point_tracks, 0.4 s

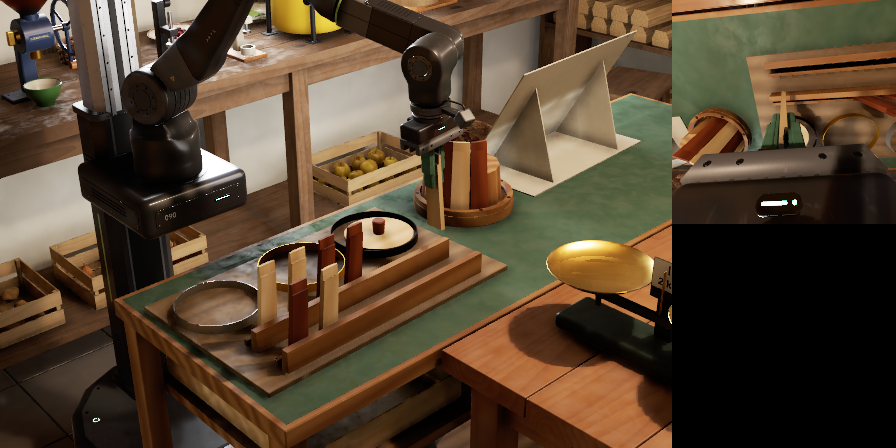R 175 -81 1804, 9 86 50, -74 39 -55, 9. Base. Camera 936, -4 -89 -45
0: (430.0, 116.4, 1.744)
1: (438.3, 174.9, 1.812)
2: (427.1, 180.8, 1.796)
base: (0.000, 0.000, 0.000)

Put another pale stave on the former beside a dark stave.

0: (453.6, 96.3, 1.817)
1: (463.0, 156.7, 1.871)
2: (452.2, 157.9, 1.871)
